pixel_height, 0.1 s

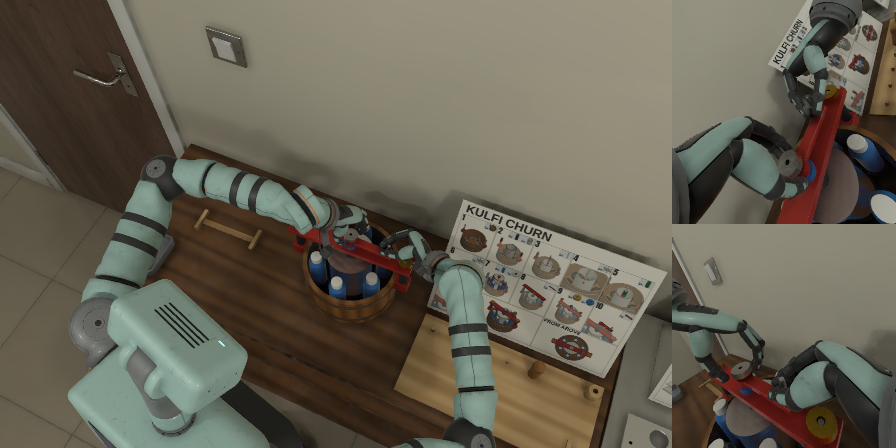R 63 1123 592, -84 53 13, 16 0 99, 0, tips 13 32 104, 17 45 105, 3 44 105. L -10 1118 623, 0 100 -1, -82 -1 -57, 36, tips 13 -15 104, 18 -64 106, 3 -63 105. Base. Camera 1352, -3 86 50, 100 4 0

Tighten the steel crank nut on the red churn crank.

R384248229500500500499t500501500i500500500m500501500 L350234235501446500500t501501500i500499500m500500500 B500500500
